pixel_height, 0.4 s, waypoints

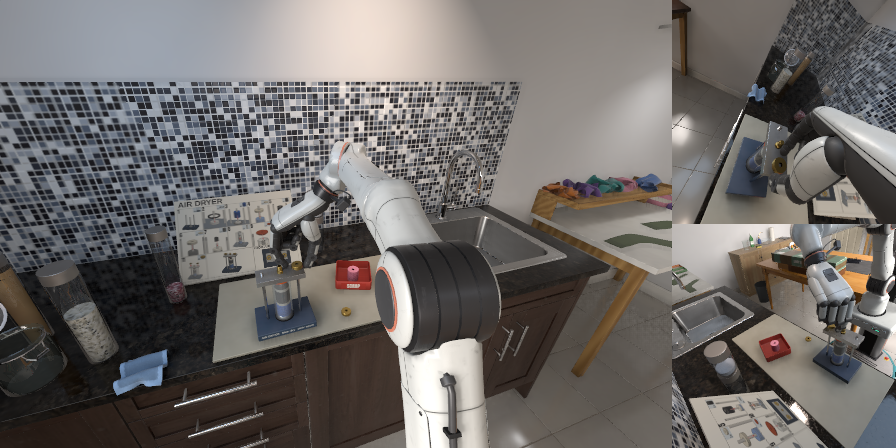R -104 423 601, 0 100 0, -100 0 -2, 21, tips 22 37 177, 22 97 178, 9 62 105, -14 57 94, -30 56 85. Camera 618, 0 46 89, 100 0 0

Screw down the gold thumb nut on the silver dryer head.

R295261195500500500491t500505500i499494500m500500500r500500500l500500500
